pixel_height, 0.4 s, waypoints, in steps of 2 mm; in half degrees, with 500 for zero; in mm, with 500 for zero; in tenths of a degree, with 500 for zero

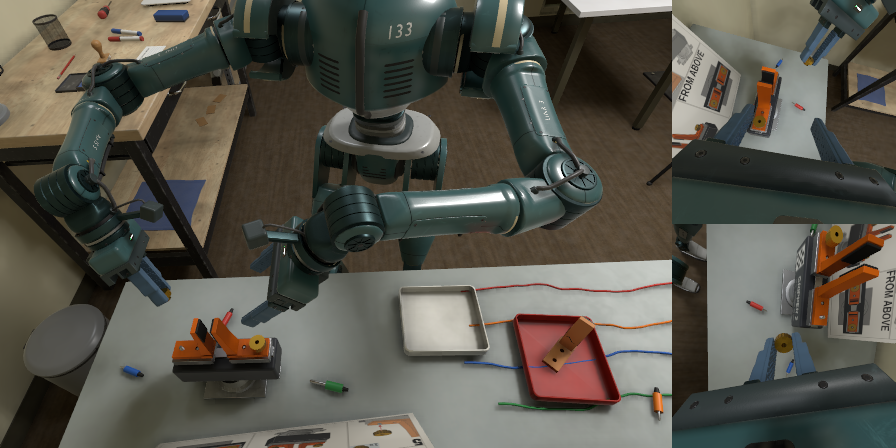R -332 545 333, 34 90 -27, 28 -37 -88, 23. L -149 481 291, -70 71 -1, -1 0 100, 80. Base. Camera 1502, -5 76 65, 100 7 0

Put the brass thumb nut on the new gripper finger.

R161302479501445532477 L258288510500500500500
